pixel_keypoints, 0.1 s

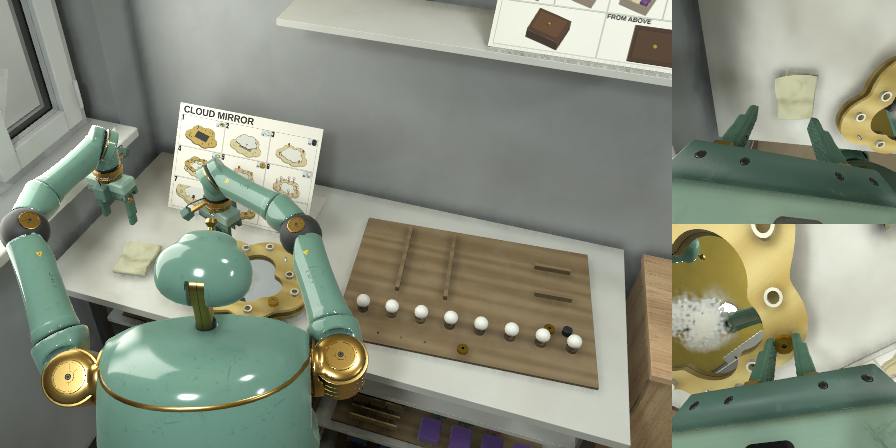R -294 46 1656, -2 76 64, -76 -43 49, 23. L -540 -23 1590, -1 76 65, 92 27 -30, 70. Base. Camera 1163, 2 -76 -65

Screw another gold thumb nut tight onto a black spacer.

R383471500389528502387521498 L274427500 B500500500
